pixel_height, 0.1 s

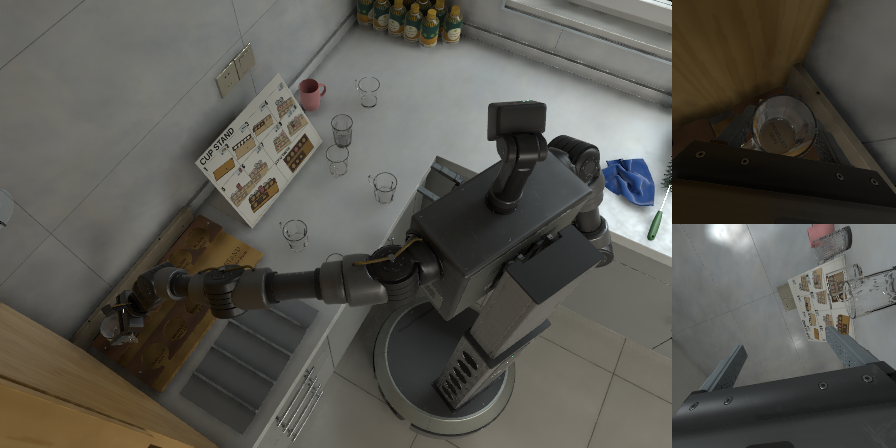R 213 1273 859, -82 -20 54, -24 97 -1, 110. L -696 1375 452, -72 65 -24, -32 0 95, 76. Base. Camera 1468, -4 87 49, 100 5 0

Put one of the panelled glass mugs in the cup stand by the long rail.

R427178196 L113327090500500500490 B500500500
